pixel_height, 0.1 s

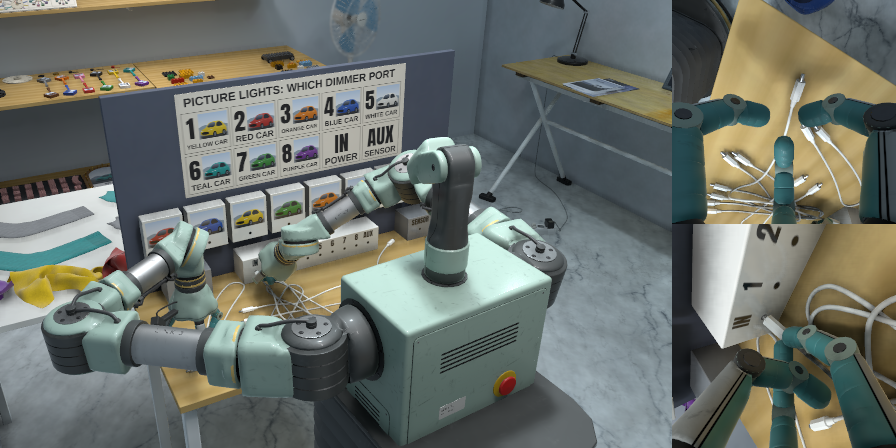R -177 885 1396, -43 73 53, 24 66 -71, 12, tips 0 27 101, 6 3 146, -7 3 146. L -276 857 1082, 0 100 0, -100 0 7, 27, tips 0 22 132, 19 -11 132, -19 -11 132. Base. Camera 924, 0 47 88, 100 0 0

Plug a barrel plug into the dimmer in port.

R261274039500500500499t500500500i501501501m500502500 L197346068500500500501t500500500i500500500m501500500
